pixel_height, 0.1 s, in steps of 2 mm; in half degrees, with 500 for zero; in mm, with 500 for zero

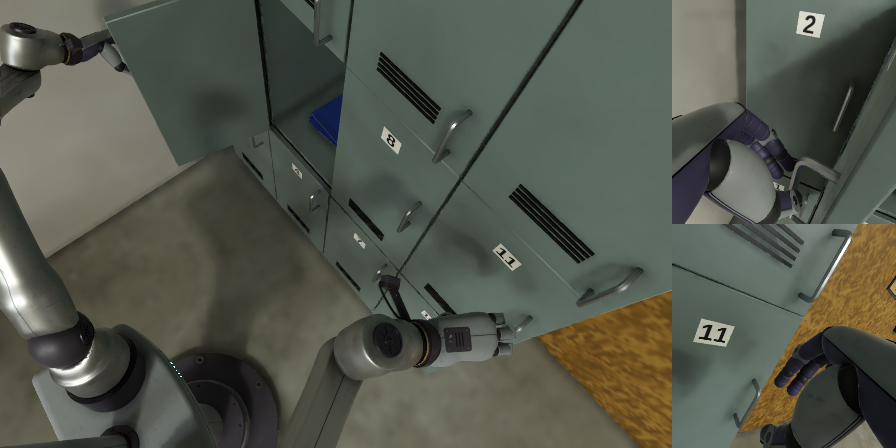R 274 774 136, 37 91 18, 93 -38 -1, 42, tips 17 22 137, 25 81 138, 6 81 138, -15 82 134. L -392 915 760, 66 74 -14, -21 1 -98, 20, tips 16 -34 136, 24 -70 138, 5 -71 138, -14 -71 133. Camera 1931, 6 92 38, 100 -6 0

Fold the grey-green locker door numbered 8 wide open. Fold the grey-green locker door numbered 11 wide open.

R477325579494487496501t500499500i500499500m500499500r500500500 L135072509501496499501t500500500i500501500m500500500r500500500
